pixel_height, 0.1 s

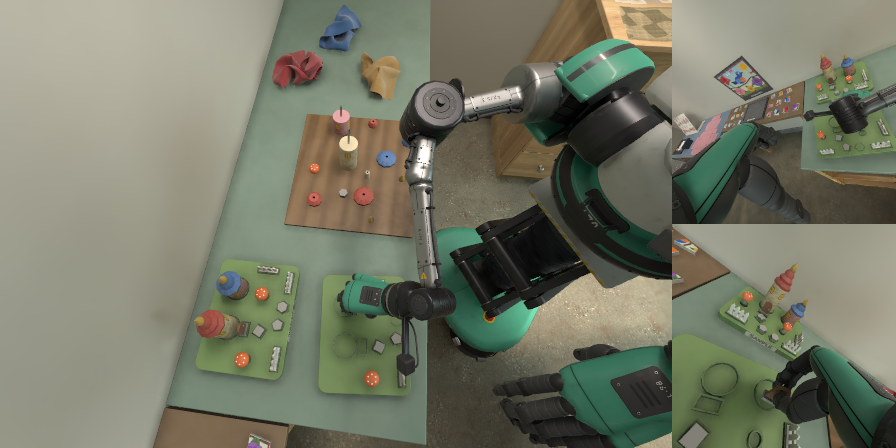R 19 698 90, -8 100 3, -96 -8 25, 1, tips 15 37 124, 24 53 125, 7 54 125, -10 42 56, -22 41 51. L 247 436 -27, 0 100 0, 92 0 40, 96, tips 15 12 123, 21 -106 124, 4 -106 125, -13 -107 122, -28 -104 102. Base. Camera 797, -3 92 39, 100 3 0

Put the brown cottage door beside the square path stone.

R359330091500486500499t501512496i498494497m499494497r500500500l501500501 L543374361 B500500500
